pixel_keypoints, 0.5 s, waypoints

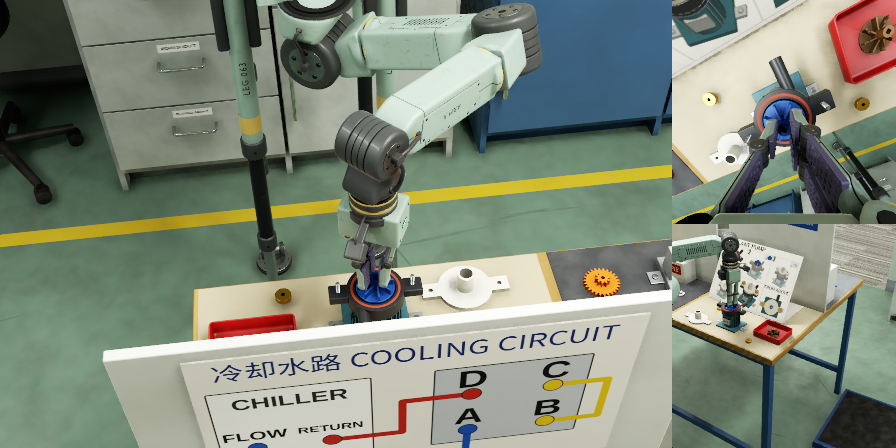R 56 69 1280, 5 67 74, -94 -23 27, 13. Camera 1115, -5 -68 -73

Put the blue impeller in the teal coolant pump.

R537498510547586510529578508
